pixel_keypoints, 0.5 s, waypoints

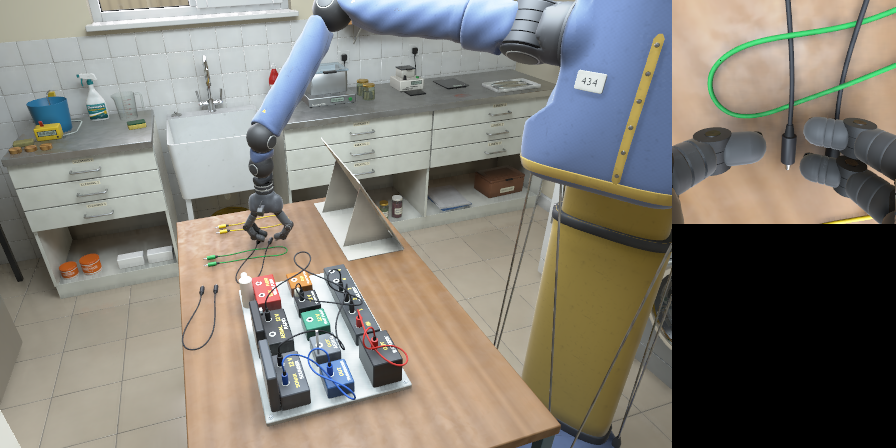R -220 49 1638, 4 87 50, -99 -4 15, 26, tips 0 -25 159, 15 23 160, -15 23 160. Base. Camera 871, -3 -87 -50

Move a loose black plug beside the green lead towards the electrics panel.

R434481505444528505431527505t500500500i500500500m500500500 B500500500
